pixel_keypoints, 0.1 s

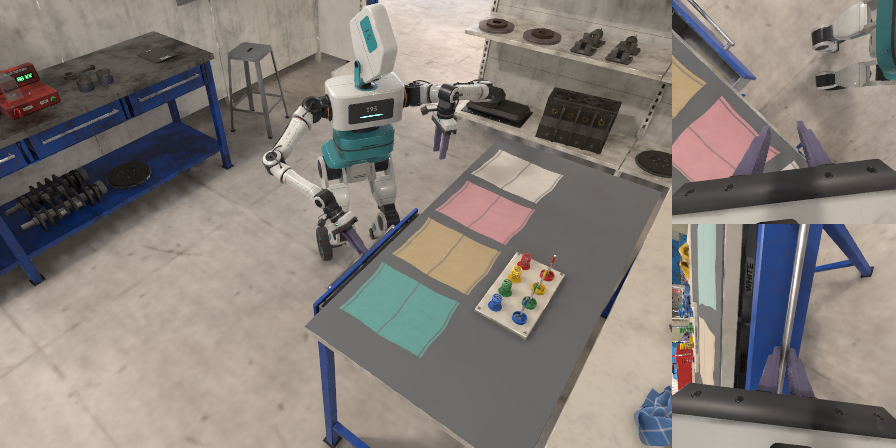R 108 112 1788, 59 80 8, -49 28 83, 14. L 420 -291 1879, 2 74 68, -25 -65 72, 48. Base. Camera 2052, -2 -74 -67

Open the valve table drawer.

R504499505522536511519538504 L606353500598385500605398500 B500500500
